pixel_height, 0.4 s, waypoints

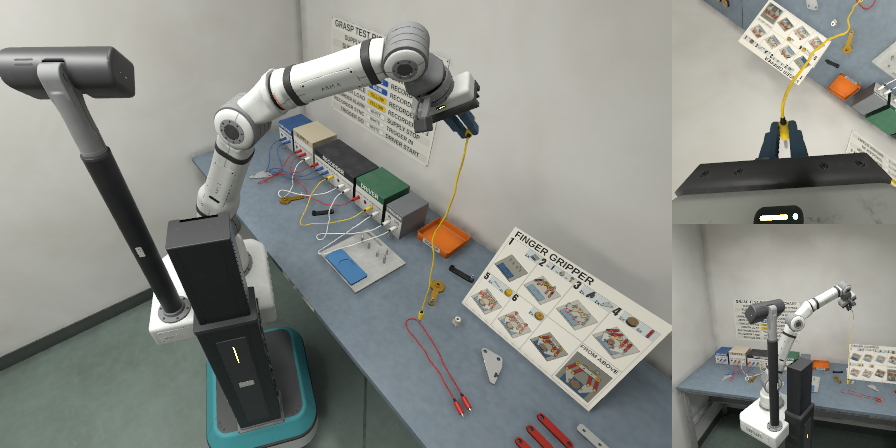R 265 359 664, 67 71 20, -72 57 40, 13. Base. Camera 1015, 0 68 73, 100 -1 0

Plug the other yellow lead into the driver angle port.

R467128656500500500487 B500500500
